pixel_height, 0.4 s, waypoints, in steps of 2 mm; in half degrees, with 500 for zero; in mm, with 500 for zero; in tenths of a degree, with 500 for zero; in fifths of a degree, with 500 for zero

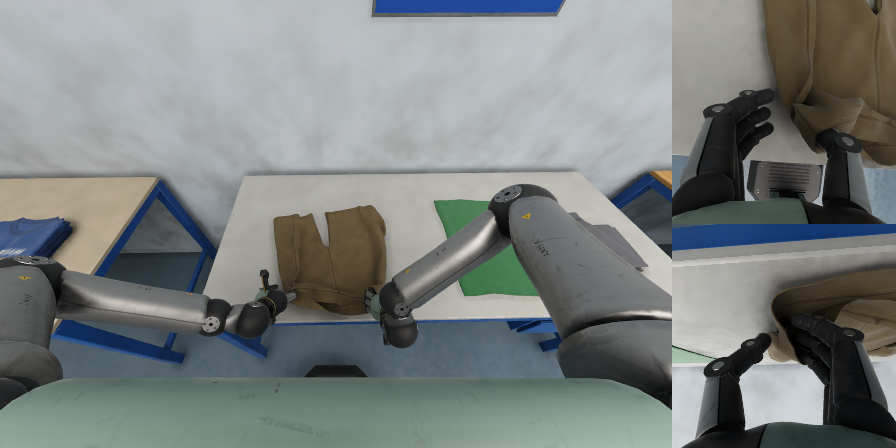R 145 724 264, 1 80 61, -100 3 -2, 29, tips 0 -24 145, 23 18 146, 0 23 146, -23 17 146. L -178 719 271, 4 82 57, 99 -10 8, 29, tips 0 24 146, 23 -19 147, 0 -23 146, -23 -19 146. Base. Head 0 52. Camera 1578, 0 79 61, 100 0 0

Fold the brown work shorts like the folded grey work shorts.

R379295426500500500503t500498500i500506501m500502500r500506501 L280293429498498497512t500510496i500496500m500499500r500496501 B500500500 E500500
